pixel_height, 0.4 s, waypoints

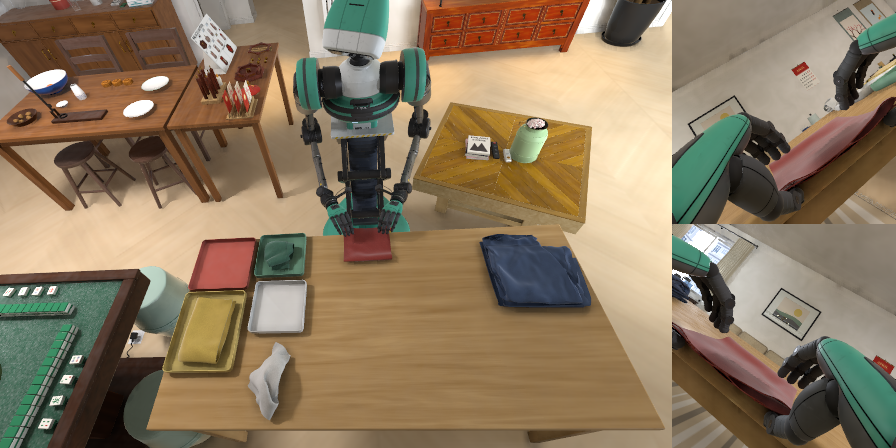R -48 1091 802, 32 61 -72, 24 -79 -56, 43, tips 15 18 124, 21 76 125, 4 76 125, -12 77 122, -27 79 109. L 90 1090 802, -33 62 -72, 26 79 56, 44, tips 15 -18 124, 21 -76 125, 4 -76 125, -12 -77 121, -28 -78 109. Base. Camera 1108, -7 79 61, 100 9 0

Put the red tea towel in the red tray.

R348231017500500500485t500508500i500492500m500491500r500491500l500492500 L382229019500500500486t500492500i500507500m500508500r500508500l500509500
